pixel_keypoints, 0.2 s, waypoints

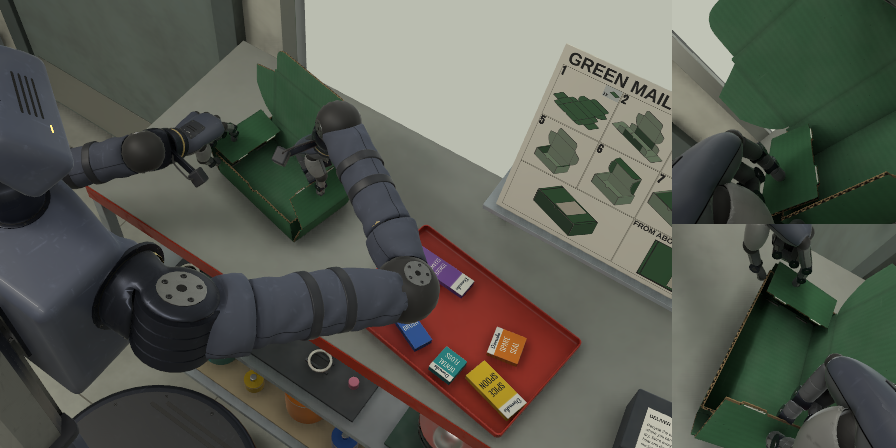R -35 -68 1567, 14 72 68, -51 -54 68, 0, tips 15 37 123, 17 49 125, 6 45 63, -10 43 56, -22 42 51. L -219 -140 1667, 20 31 93, -58 80 -14, 23, tips 15 -26 123, 14 -82 125, 6 -45 63, -10 -43 56, -22 -42 51. Base. Camera 1370, 1 -56 -83

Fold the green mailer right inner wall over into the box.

R490394486496466496490455494t502506498i501494498m500500500r500500500l501499501 L368356507383405506391388506t501496499i502514499m500500500r500500500l500500500 B500500500
